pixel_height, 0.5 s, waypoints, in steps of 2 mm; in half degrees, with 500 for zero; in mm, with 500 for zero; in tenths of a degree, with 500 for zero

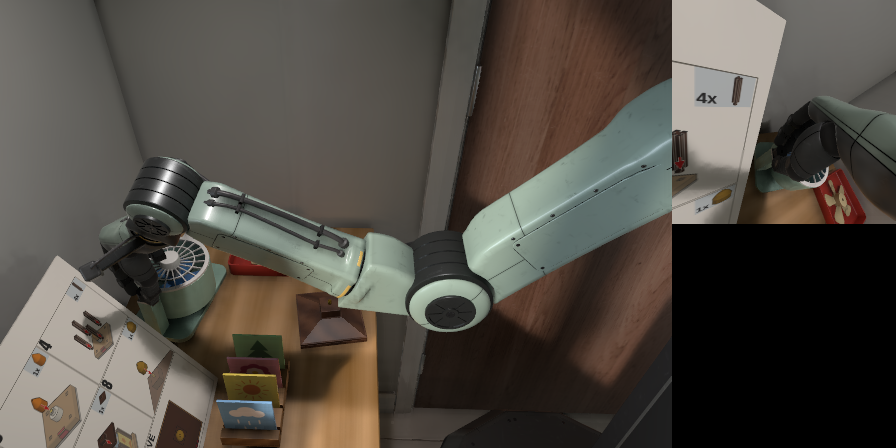R -293 561 505, -1 100 -1, -71 0 71, 18, tips 19 37 149, 31 73 150, 8 74 150, -13 50 71. Base. Camera 1426, 0 65 76, 100 0 0

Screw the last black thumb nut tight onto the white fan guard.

R143287432500500500509t500496500i500505500m500506500r500498508
